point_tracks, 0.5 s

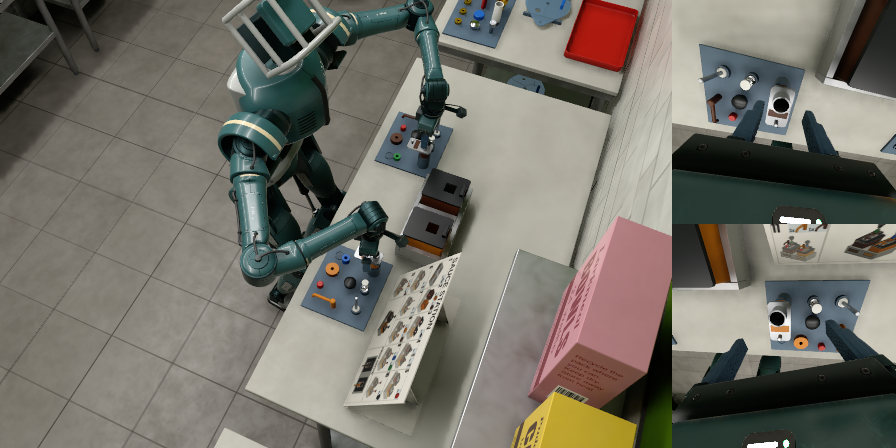R 95 68 1714, 3 42 91, -20 89 -40, 110. L 285 -268 1929, 1 51 86, -41 79 -46, 54. Base. Camera 1679, -2 -51 -86
0: (370.8, 230.1, 1.605)
1: (373.8, 226.7, 1.741)
2: (365.3, 269.6, 1.688)
10: (431.4, 110.5, 1.826)
11: (422.7, 145.1, 1.912)
12: (430.9, 127.9, 1.946)
base: (0.000, 0.000, 0.000)

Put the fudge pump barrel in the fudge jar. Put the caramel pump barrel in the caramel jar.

0: (375.0, 224.4, 1.621)
1: (381.6, 226.9, 1.754)
2: (365.1, 265.5, 1.695)
10: (431.2, 110.8, 1.827)
11: (422.5, 145.3, 1.913)
12: (430.7, 128.1, 1.947)
